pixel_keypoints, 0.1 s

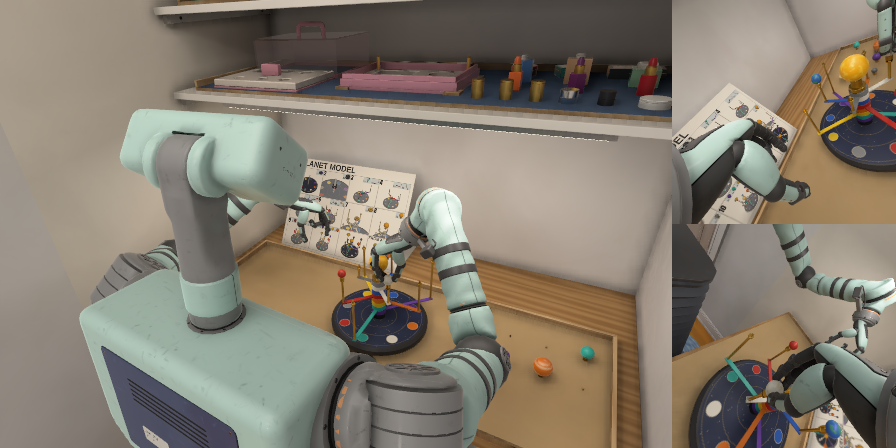R 114 115 921, 7 87 49, -92 -14 37, 12, tips 12 26 104, 20 51 105, 4 51 105. L -52 29 1092, 14 93 33, -89 27 -38, 32, tips 13 -9 105, 13 -69 105, 5 -36 63. Base. Camera 737, -6 -88 -48

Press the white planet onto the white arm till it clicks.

R550508501556579503547577498t501516495i499492498m500492496 L472449500t500500500i500500500m500500500 B500500500
